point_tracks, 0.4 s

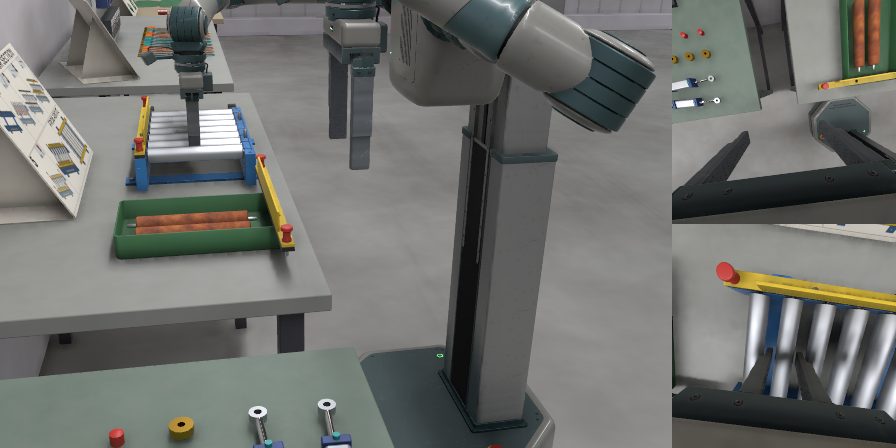R -308 -170 1627, -2 92 38, -19 -38 90, 41. L 16 -107 999, -1 92 39, -19 -38 90, 128. Base. Camera 544, 1 -92 -39
0: (190.5, 90.4, 1.581)
1: (194.0, 149.1, 1.599)
2: (193.4, 141.1, 1.655)
10: (348.9, 52.3, 0.953)
11: (336.2, 128.1, 1.066)
12: (359.3, 159.9, 0.933)
base: (0.000, 0.000, 0.000)

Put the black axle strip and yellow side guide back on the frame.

0: (194.9, 65.6, 1.533)
1: (196.6, 126.5, 1.551)
2: (199.7, 118.9, 1.607)
10: (348.8, 52.2, 0.953)
11: (336.1, 128.1, 1.066)
12: (359.2, 159.8, 0.933)
